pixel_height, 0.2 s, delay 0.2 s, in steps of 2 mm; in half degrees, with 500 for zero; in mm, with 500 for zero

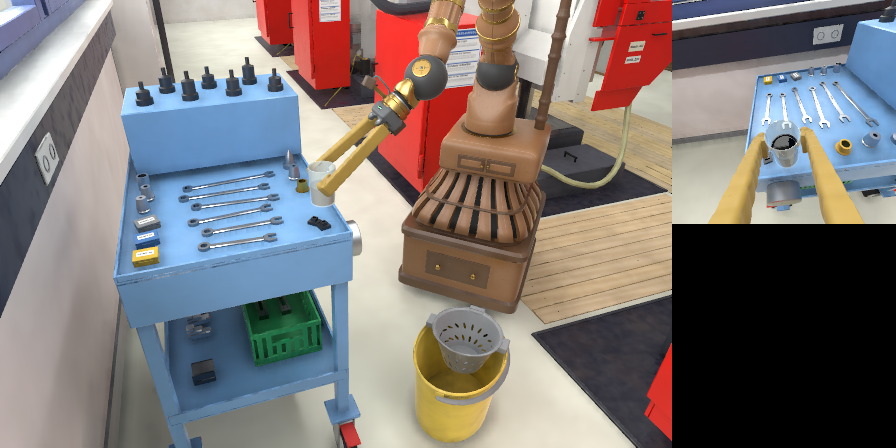R -42 487 990, -73 64 -23, -30 0 95, 64. Camera 1393, -1 53 85, 100 2 0

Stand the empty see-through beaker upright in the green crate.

R337173455500500500480
